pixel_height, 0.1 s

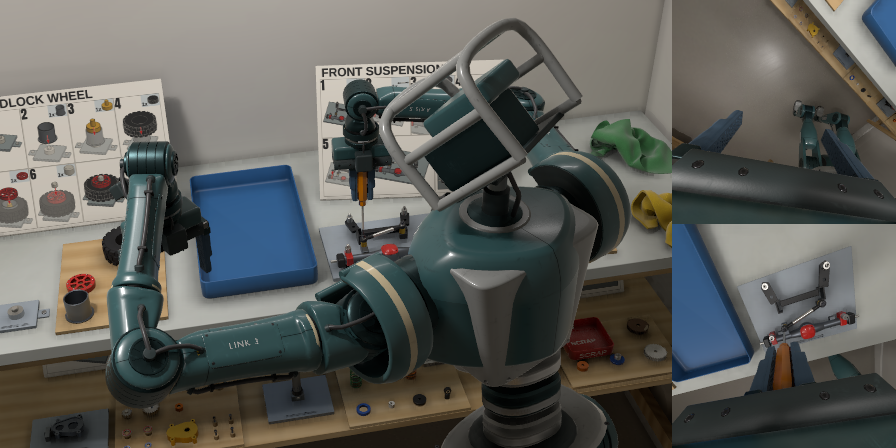R 16 1050 1581, 0 100 0, 99 0 11, 20. L -283 905 1139, 0 100 0, 79 0 62, 110. Base. Camera 1213, -2 58 81, 100 3 0

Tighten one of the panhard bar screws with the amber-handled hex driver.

R361192162500442500495 L170278308 B500500500
